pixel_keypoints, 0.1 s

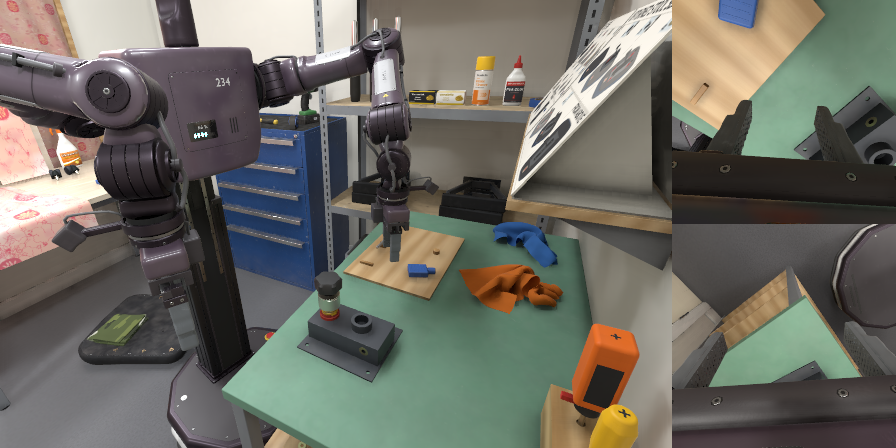R -216 124 481, 4 90 44, -50 -36 79, 110. L 128 58 800, 4 90 43, 10 43 -90, 58. Camera 534, -4 -90 -44

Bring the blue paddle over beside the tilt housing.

R324518500 L568465545568546544564522540
